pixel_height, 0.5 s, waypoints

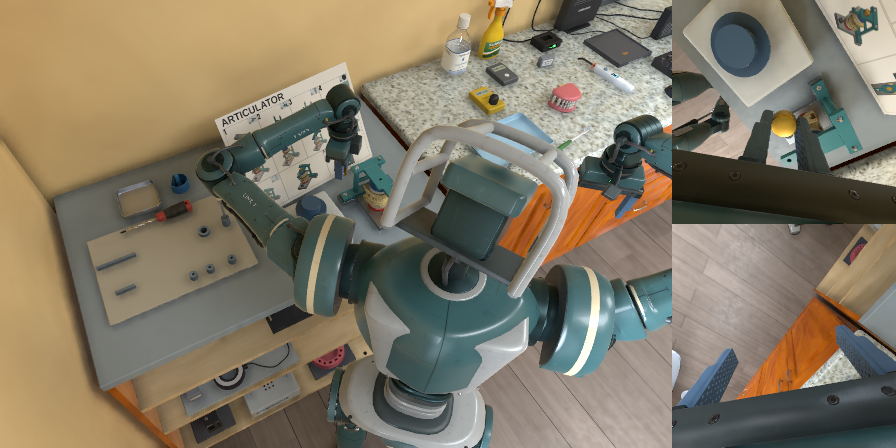R 556 830 673, 0 100 0, -97 0 25, 110. L 19 904 846, 0 100 -1, 29 1 96, 26. Base. Camera 1119, 0 80 60, 100 -1 0

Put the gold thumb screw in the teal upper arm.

R589205288500500500500 L379163184501500500475 B500500500
